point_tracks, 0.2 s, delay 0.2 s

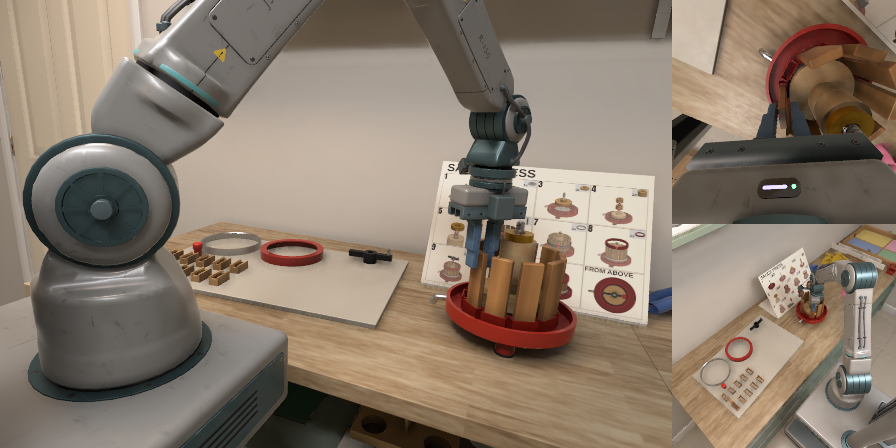R 237 58 657, -4 97 25, 97 -2 23, 19. Base. Camera 344, 4 -97 -24
0: (488.8, 186.3, 0.628)
1: (468.3, 258.8, 0.653)
2: (489.3, 257.9, 0.662)
base: (0.000, 0.000, 0.000)

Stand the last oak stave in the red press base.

0: (487.2, 158.9, 0.620)
1: (466.6, 233.4, 0.645)
2: (487.9, 232.8, 0.654)
